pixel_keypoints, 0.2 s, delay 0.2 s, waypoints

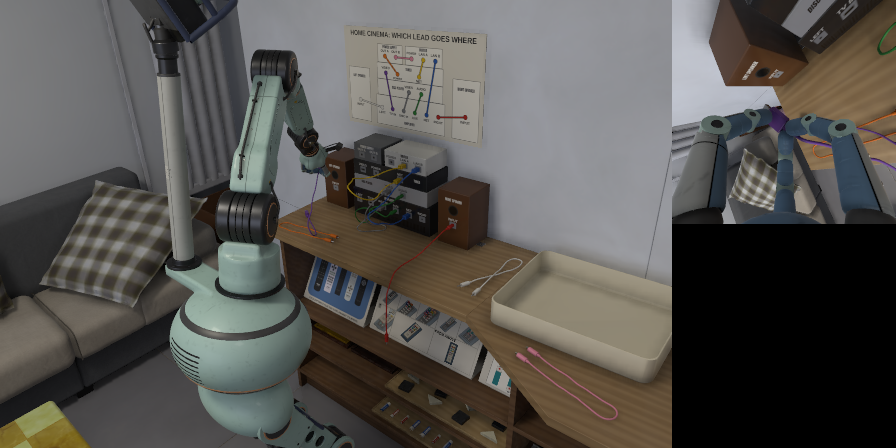R -54 -187 1956, 18 35 92, -29 91 -29, 13, tips 0 -24 145, 7 7 136, -8 7 136. Base. Camera 923, -7 -89 -45

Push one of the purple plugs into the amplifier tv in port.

R482423515496438511494446514t500519490i490493493m510491492 B500500500
